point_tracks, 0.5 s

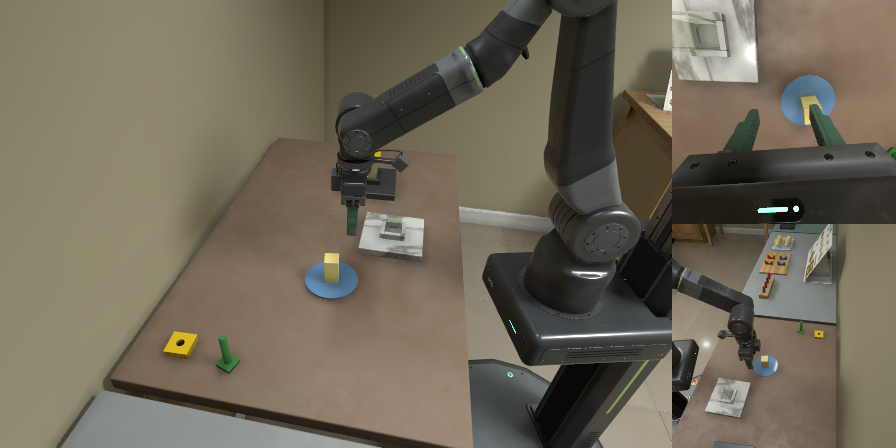R 35 -10 884, -1 80 60, -7 60 -79, 61. Camera 663, 1 -80 -60
0: (354.0, 168.3, 0.811)
1: (352.7, 207.3, 0.916)
2: (351.1, 230.2, 0.852)

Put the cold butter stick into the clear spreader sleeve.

0: (332.2, 195.1, 0.796)
1: (332.6, 231.5, 0.901)
2: (330.9, 256.8, 0.837)
